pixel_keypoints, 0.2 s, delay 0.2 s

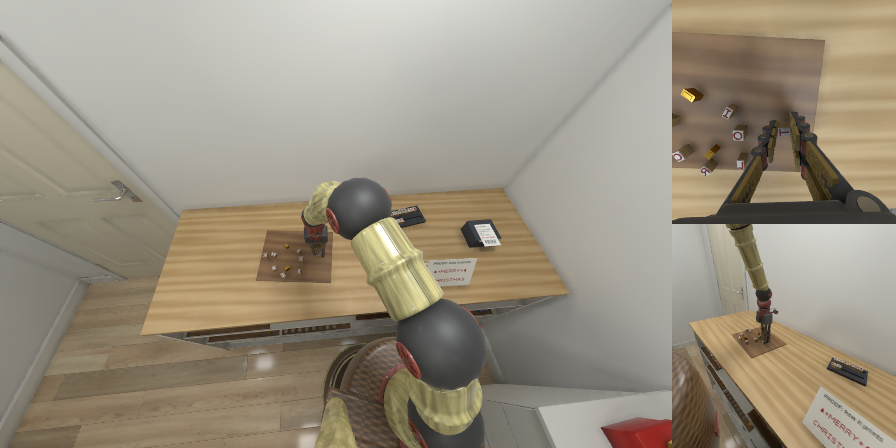R -78 123 1027, 0 55 84, 100 -5 3, 19. Base. Camera 1833, 0 -55 -84

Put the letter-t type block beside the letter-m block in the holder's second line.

R492508487489529489495529486 B500500500
